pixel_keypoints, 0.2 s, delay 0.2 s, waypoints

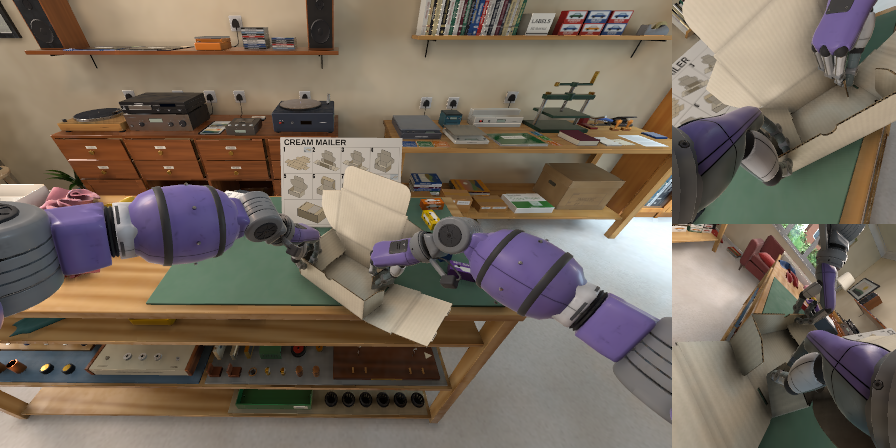R 109 131 622, -5 64 76, -96 -24 13, 0, tips 29 51 121, 17 53 124, 6 45 62, -10 44 56. L -73 98 630, -5 79 61, -58 47 -66, 0, tips 16 -39 120, 23 -51 119, 6 -43 71, -10 -41 63. Base. Head 0 38. Camera 1371, 0 -79 -62

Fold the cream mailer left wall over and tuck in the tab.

R553541510548584507540581507t492529480i509462474m500500500r500499500 L469500500468561500473554500t500502502i493494504m500500495r500499495 B500500500 E496500
